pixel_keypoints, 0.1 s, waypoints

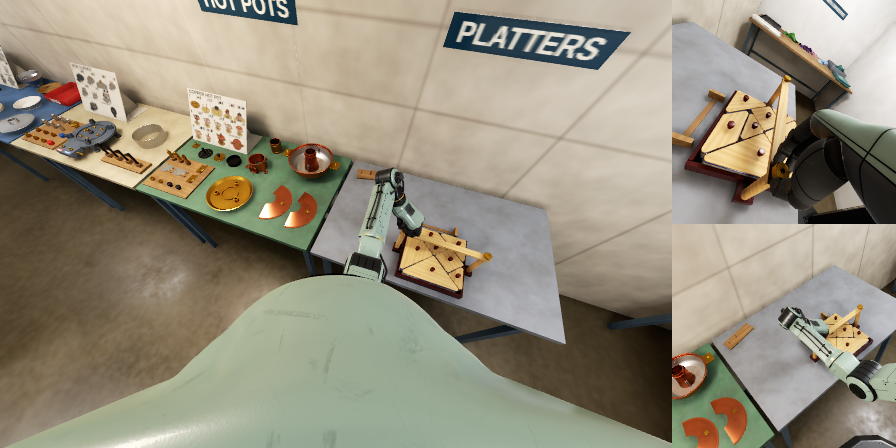R 287 20 924, 1 53 85, 80 51 -33, 18, tips 19 37 148, 31 74 150, 8 74 150, -13 51 68. Base. Camera 1792, 0 -54 -84

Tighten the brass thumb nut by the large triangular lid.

R576481502563501503573510499t500497500i500502500m500503501r500499500 B500500500
